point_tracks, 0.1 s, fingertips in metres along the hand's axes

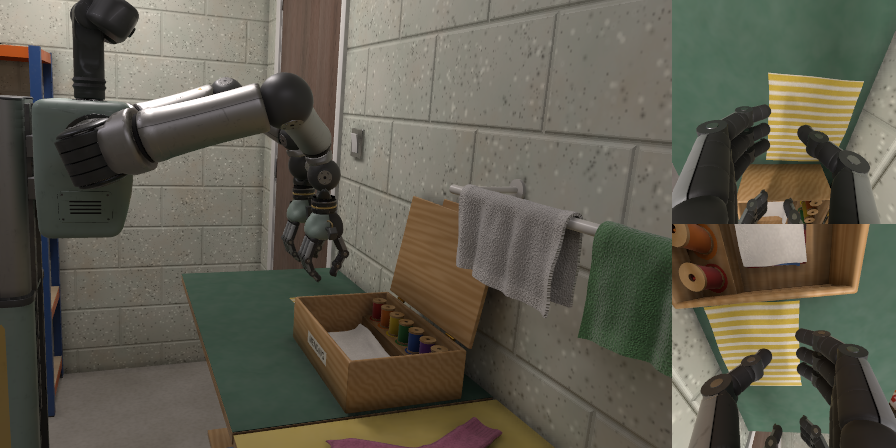R -29 112 1391, -1 97 26, -95 8 -31, 28, tips 0 -23 145, 23 22 147, 0 22 147, -23 22 147. L -81 77 1541, 2 98 19, 94 -8 33, 31, tips 0 25 145, 23 -24 146, 0 -24 146, -23 -23 146. Base. Camera 527, 6 -98 -20
0: (323.1, 221.4, 1.360)
1: (332.5, 268.6, 1.399)
2: (313.6, 270.7, 1.384)
3 thumb: (0.000, -0.023, 0.145)
4 index: (0.023, 0.022, 0.147)
5 middle: (0.000, 0.022, 0.147)
6 ring: (-0.023, 0.022, 0.147)
10: (303.4, 207.3, 1.519)
11: (313.9, 250.9, 1.550)
12: (295.5, 252.8, 1.533)
13 thumb: (0.000, 0.025, 0.145)
14 index: (0.023, -0.024, 0.146)
15 middle: (0.000, -0.024, 0.146)
16 ring: (-0.023, -0.023, 0.146)
base: (0.000, 0.000, 0.000)

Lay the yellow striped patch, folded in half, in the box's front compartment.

0: (329.1, 223.0, 1.369)
1: (341.5, 270.0, 1.408)
2: (315.5, 272.6, 1.387)
3 thumb: (0.000, -0.034, 0.145)
4 index: (0.023, 0.032, 0.147)
5 middle: (0.000, 0.032, 0.147)
6 ring: (-0.023, 0.032, 0.147)
10: (308.9, 209.1, 1.525)
11: (322.1, 252.2, 1.559)
12: (297.2, 254.6, 1.536)
13 thumb: (0.000, 0.036, 0.145)
14 index: (0.023, -0.035, 0.146)
15 middle: (0.000, -0.034, 0.146)
16 ring: (-0.023, -0.034, 0.146)
